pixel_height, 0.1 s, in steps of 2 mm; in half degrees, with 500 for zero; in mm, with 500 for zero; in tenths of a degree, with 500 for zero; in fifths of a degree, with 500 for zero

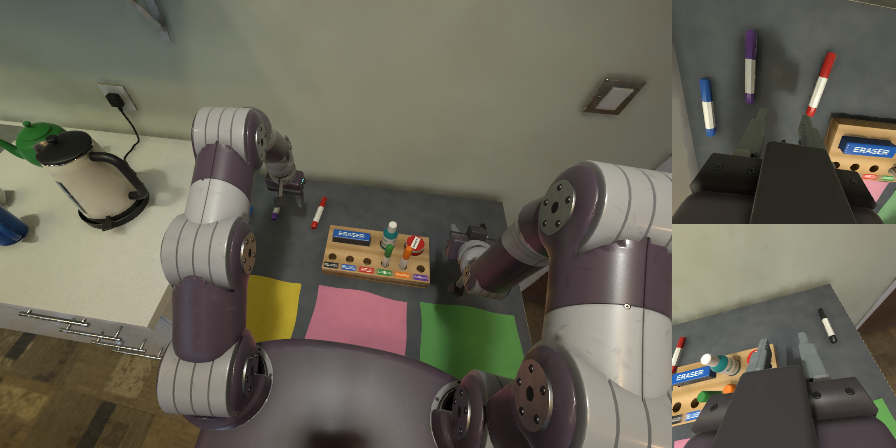R 306 611 405, 20 57 80, 97 0 -24, 40. L -132 699 580, 4 99 14, 98 -1 -21, 46. Base. Head 10 55. Camera 1610, 0 82 58, 100 0 0

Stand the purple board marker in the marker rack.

R470229494485506504500 L286195451501498501499 B500500500
